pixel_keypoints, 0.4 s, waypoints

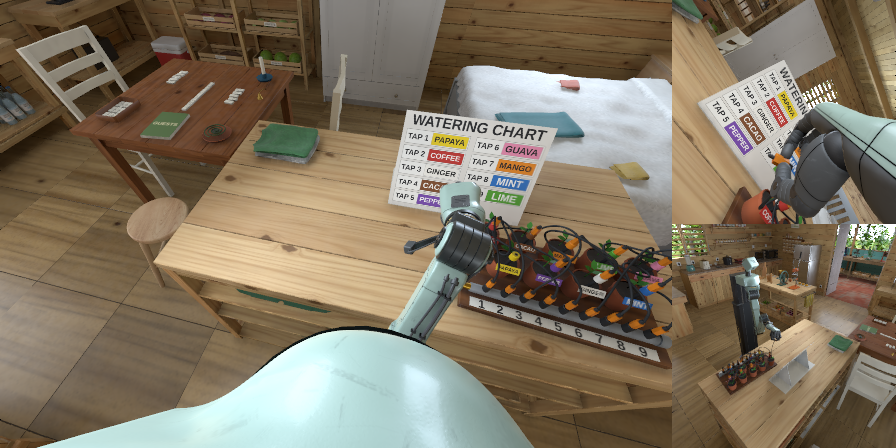R 301 -23 675, 46 25 85, 6 -97 25, 0, tips 23 41 128, 25 67 130, 8 54 76, -14 51 67. Base. Camera 1522, 0 -61 -79

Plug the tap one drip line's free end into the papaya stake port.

R632474447650489433644473438t501511495i502489494m500499501r500500500 B500500500
